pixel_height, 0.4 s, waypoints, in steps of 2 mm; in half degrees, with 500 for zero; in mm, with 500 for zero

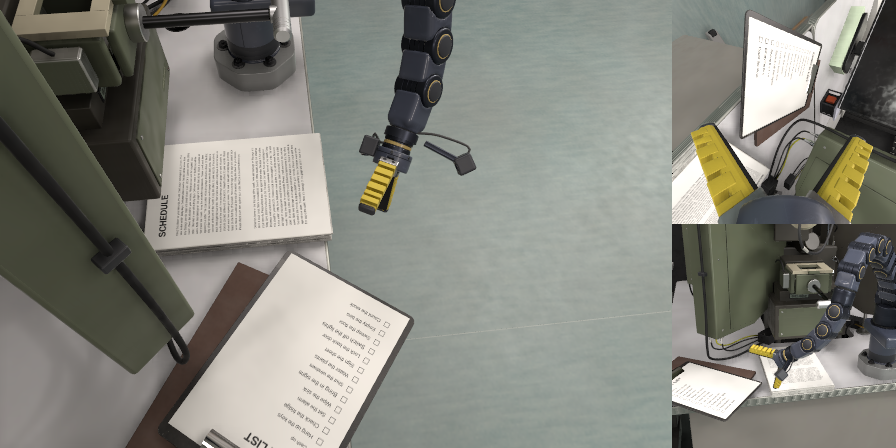R 57 596 371, -33 58 -74, -23 -81 -54, 88. Camera 1490, 1 86 51, 100 -1 0

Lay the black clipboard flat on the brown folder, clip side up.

done
